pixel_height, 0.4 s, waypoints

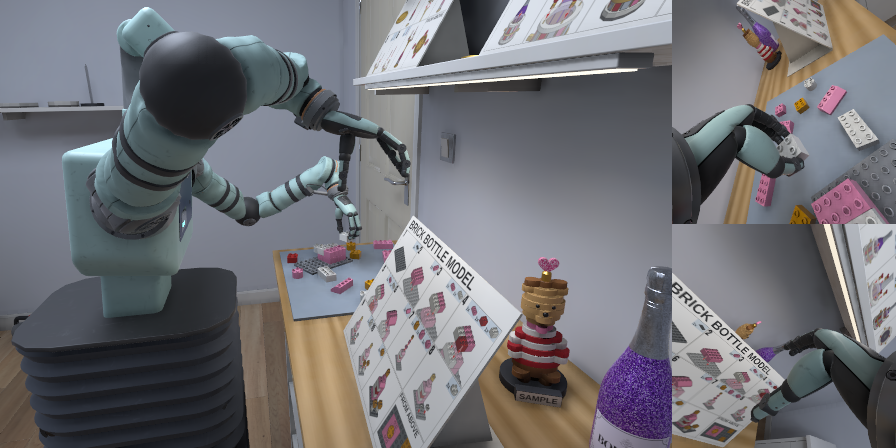R 55 120 642, 21 95 -23, 97 -23 -7, 81, tips 13 -10 103, 18 89 104, 3 89 105. L 26 386 1172, -1 100 -2, -66 1 75, 28, tips 13 -17 104, 17 -57 105, 3 -58 105. Base. Camera 504, 0 29 96, 100 2 0

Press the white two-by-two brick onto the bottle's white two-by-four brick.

R371177383500500500500t500500500 L333230106499503501485t501491499i500506499m500503500 B501501500
